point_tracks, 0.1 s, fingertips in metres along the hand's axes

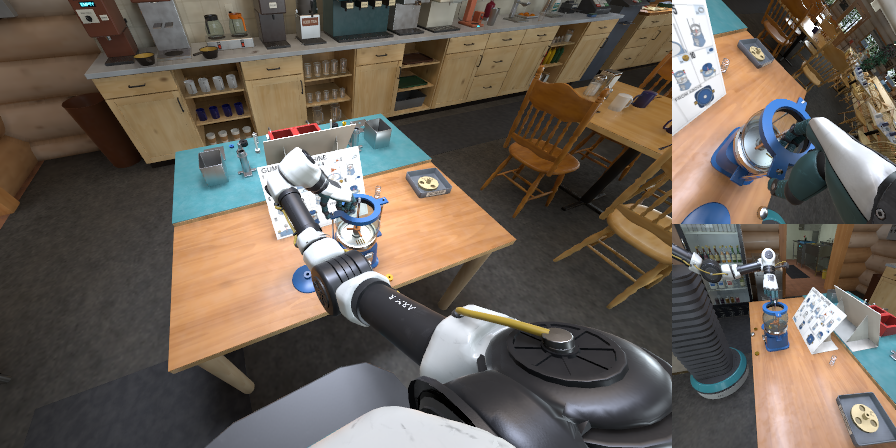R 4 -35 789, 1 73 68, 93 -26 26, 44, tips 15 16 124, 24 76 125, 6 75 125, -10 43 56, -22 42 51. Base. Head -25 48. Camera 839, 0 -67 -74
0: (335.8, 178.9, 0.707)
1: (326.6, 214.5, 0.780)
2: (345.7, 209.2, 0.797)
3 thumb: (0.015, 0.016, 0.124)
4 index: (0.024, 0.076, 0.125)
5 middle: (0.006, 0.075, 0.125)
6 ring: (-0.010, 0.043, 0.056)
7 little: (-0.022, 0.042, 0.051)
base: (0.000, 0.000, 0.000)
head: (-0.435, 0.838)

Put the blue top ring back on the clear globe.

0: (336.3, 178.6, 0.705)
1: (329.3, 213.7, 0.780)
2: (344.0, 209.7, 0.793)
3 thumb: (0.016, 0.050, 0.114)
4 index: (0.023, 0.062, 0.122)
5 middle: (0.006, 0.059, 0.120)
6 ring: (-0.010, 0.044, 0.056)
7 little: (-0.021, 0.042, 0.051)
head: (-0.432, 0.839)
